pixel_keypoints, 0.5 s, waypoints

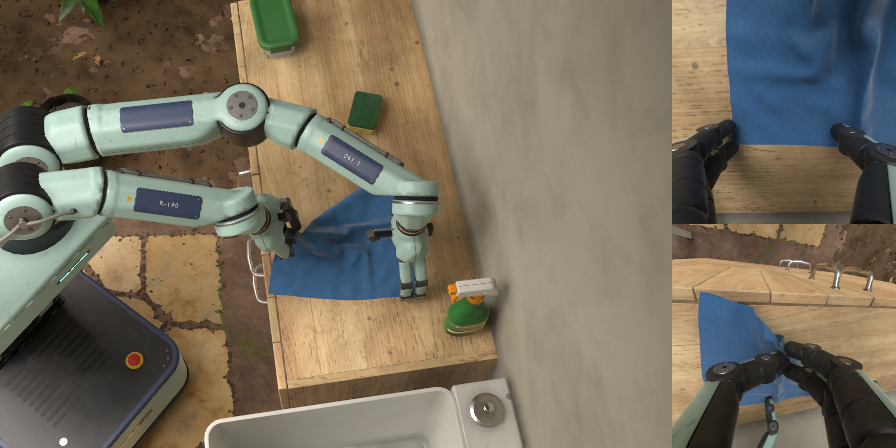R -97 15 1787, 29 14 95, -19 -96 20, 0, tips 0 -6 173, 15 9 176, -15 8 176. L 144 79 1823, -1 45 89, -17 -88 45, 124, tips 0 73 177, 15 -73 178, -15 -74 178. Camera 2509, 1 -44 -90

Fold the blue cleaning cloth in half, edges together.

R432498500t500520489i500481491m500483492 L571503486561503485573582489t500488500i500509500m500508500
